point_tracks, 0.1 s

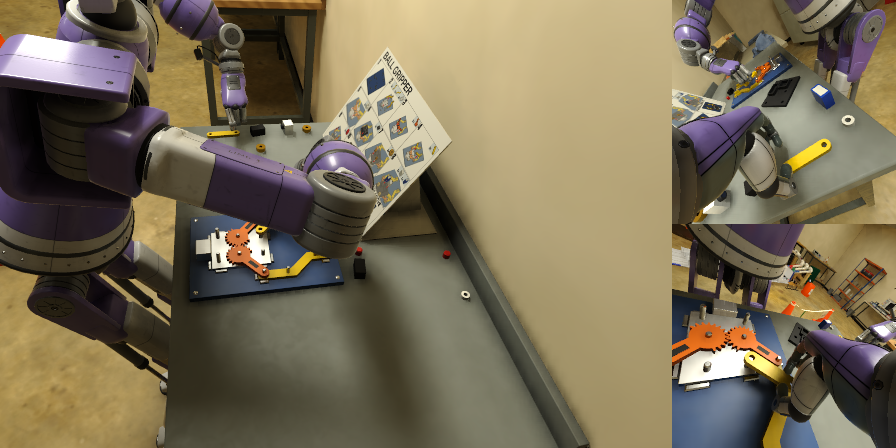R -134 -17 998, -13 72 69, -88 -40 26, 7, tips 18 31 107, 18 61 108, 6 44 63, -10 43 55. L -289 -273 1237, -10 70 70, -28 -70 66, 17, tips 17 -24 107, 17 -70 107, 6 -44 74, -10 -41 66. Base. Camera 1575, 10 -71 -70
0: (276.9, 172.9, 0.916)
1: (280.1, 217.9, 0.994)
2: (269.9, 213.1, 1.001)
3: (0.018, 0.031, 0.107)
4: (0.018, 0.061, 0.108)
5: (0.006, 0.044, 0.063)
6: (-0.010, 0.043, 0.055)
10: (228.1, 84.7, 1.153)
11: (230.1, 120.9, 1.250)
12: (231.8, 128.3, 1.225)
13: (0.017, -0.024, 0.107)
14: (0.017, -0.070, 0.107)
15: (0.006, -0.044, 0.074)
16: (-0.010, -0.041, 0.066)
base: (0.000, 0.000, 0.000)

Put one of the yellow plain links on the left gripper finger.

0: (277.3, 173.5, 0.918)
1: (279.1, 217.8, 0.997)
2: (271.6, 214.3, 1.002)
3: (0.019, 0.039, 0.103)
4: (0.020, 0.052, 0.103)
5: (0.006, 0.045, 0.063)
10: (228.0, 84.6, 1.153)
11: (230.1, 120.8, 1.250)
12: (231.7, 128.3, 1.225)
13: (0.017, -0.025, 0.107)
14: (0.017, -0.069, 0.107)
16: (-0.010, -0.041, 0.065)
